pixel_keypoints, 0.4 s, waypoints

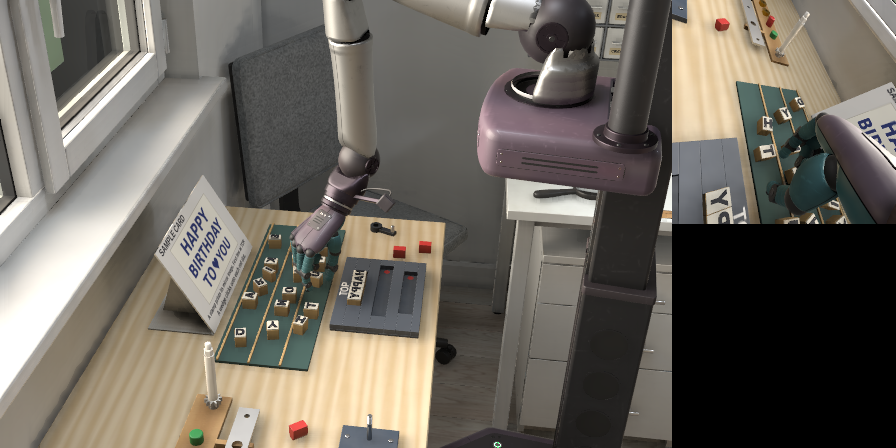R -32 104 1627, 0 86 51, -75 34 -57, 19, tips 15 23 124, 15 70 126, 6 44 74, -10 41 66, -21 39 59. Base. Camera 986, 0 -86 -51

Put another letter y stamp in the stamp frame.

R458516479464591481457605478t500500500i500500500m500500500r500500500l500500500 B500500500
